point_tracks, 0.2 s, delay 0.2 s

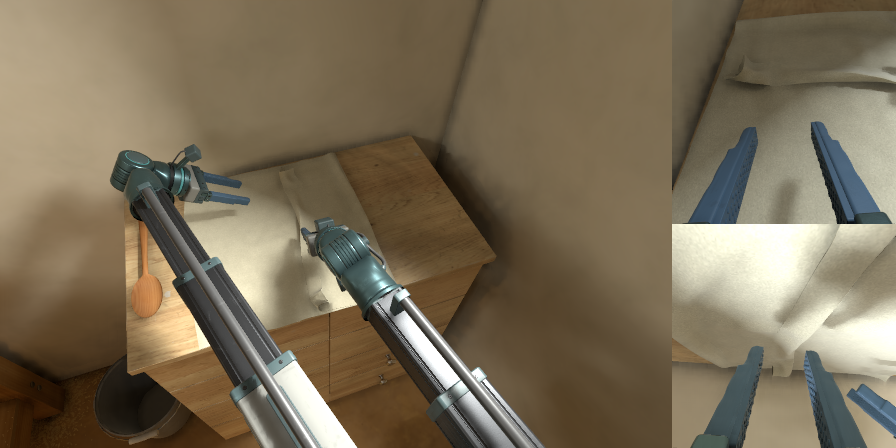R -46 12 863, -26 -16 95, -94 24 -22, 37. L -227 -75 918, 69 10 72, 45 71 -54, 48. Camera 1624, 1 -61 -79
0: (327.3, 239.5, 0.749)
1: (326.3, 225.4, 0.869)
2: (301.6, 231.8, 0.856)
10: (190.1, 182.3, 0.833)
11: (243.6, 201.3, 0.900)
12: (234.3, 181.8, 0.937)

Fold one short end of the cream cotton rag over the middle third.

0: (336.2, 213.4, 0.791)
1: (329.7, 206.2, 0.909)
2: (316.4, 209.6, 0.903)
10: (234.0, 186.7, 0.832)
11: (283.4, 209.6, 0.896)
12: (273.8, 188.1, 0.936)
